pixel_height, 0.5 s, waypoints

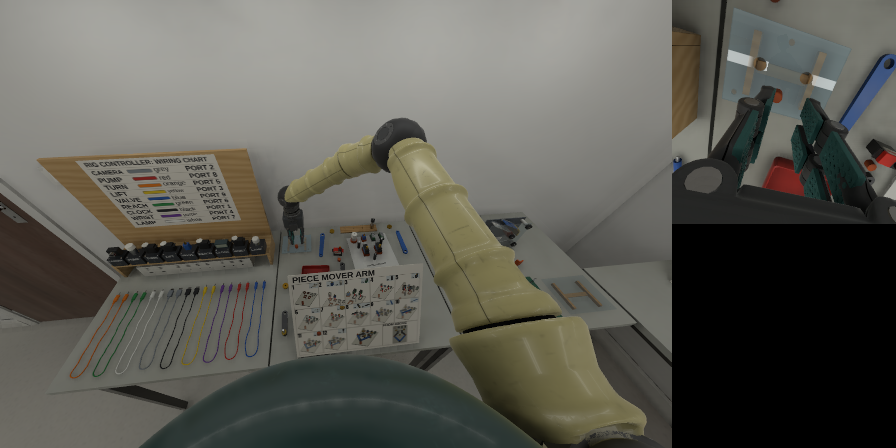R -175 759 672, 1 100 -1, 100 -1 9, 29. Base. Head -5 45. Camera 847, 0 71 71, 100 0 0

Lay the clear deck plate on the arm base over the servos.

R296244034501500500500 B500500500
